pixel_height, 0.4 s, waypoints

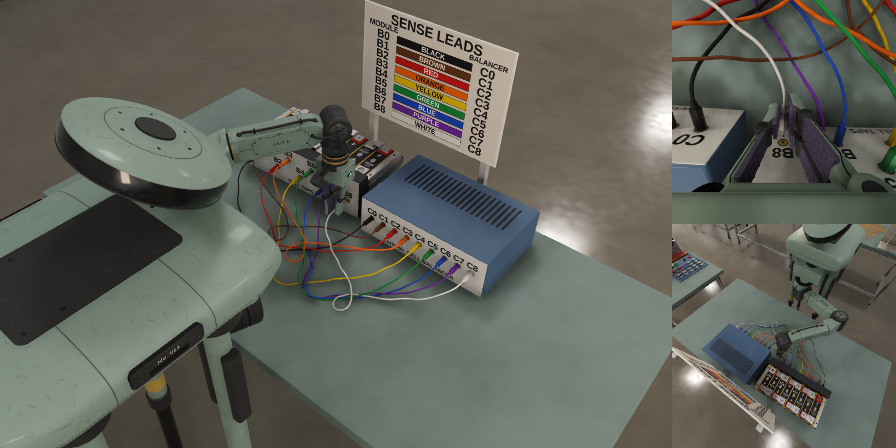R 1 1080 1279, 0 100 0, -80 0 60, 10. Base. Camera 1138, 0 67 75, 100 0 0

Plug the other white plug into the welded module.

R340202056501497500490 B500500500
